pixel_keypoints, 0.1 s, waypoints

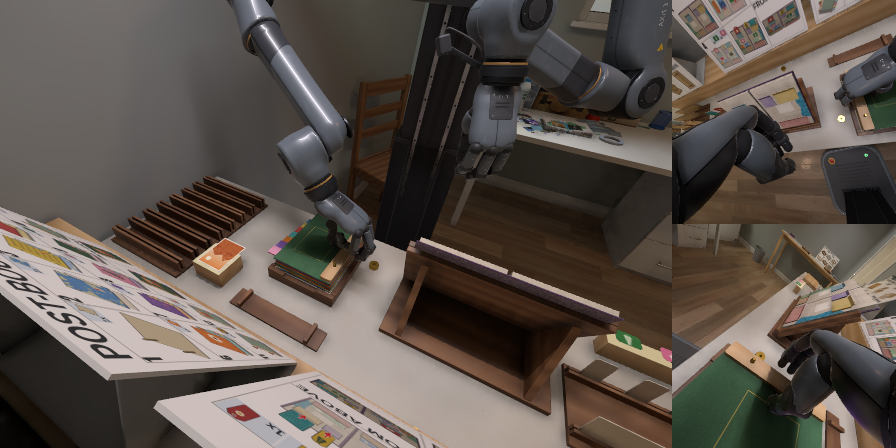R 26 48 639, -7 76 64, 89 34 -31, 43, tips 17 15 124, 26 75 125, 6 75 124, -13 40 66. L 230 -111 542, 2 42 91, 3 -91 42, 10, tips 17 -33 124, 25 -60 124, 6 -61 125, -14 -61 121. Base. Camera 513, 8 -77 -64

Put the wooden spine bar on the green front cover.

R517461498496520500525538496t499497501i500500500m500500500r500500500 L656332499623395502627419498t500500500i500500500m500501499r500500500 B500500500
